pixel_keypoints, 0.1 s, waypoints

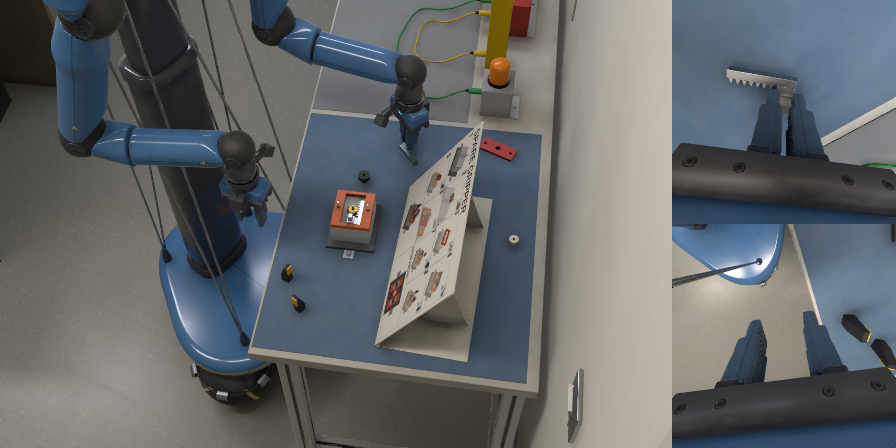R -182 -17 1941, 6 57 82, 93 26 -25, 38. L 175 -204 2148, 6 57 82, -50 -69 52, 11. Base. Camera 1682, -6 -57 -82

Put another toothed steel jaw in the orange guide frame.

R408436500403482500428491500 L571317493568363492573372495 B500500500
